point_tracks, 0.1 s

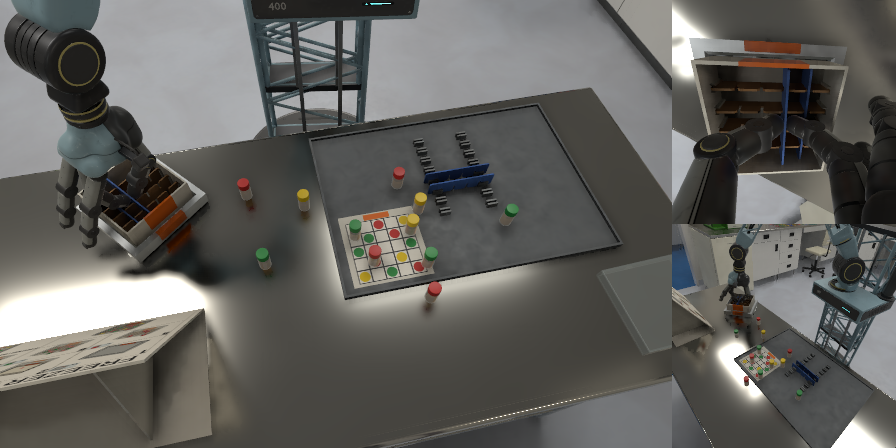R -364 -55 783, -6 57 82, -61 63 -49, 0, tips 0 -12 175, 30 100 175, 0 11 178, -30 99 175. Camera 1583, 0 -51 -86
0: (101.6, 142.1, 0.685)
1: (131.3, 188.2, 0.788)
2: (121.5, 195.2, 0.778)
3: (0.000, -0.012, 0.175)
4: (0.030, 0.100, 0.175)
5: (0.000, 0.011, 0.178)
6: (-0.030, 0.099, 0.175)

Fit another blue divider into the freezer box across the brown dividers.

0: (101.7, 142.0, 0.686)
1: (132.4, 187.3, 0.790)
2: (120.4, 195.9, 0.777)
3: (0.000, -0.016, 0.175)
4: (0.030, 0.099, 0.175)
5: (0.000, 0.013, 0.177)
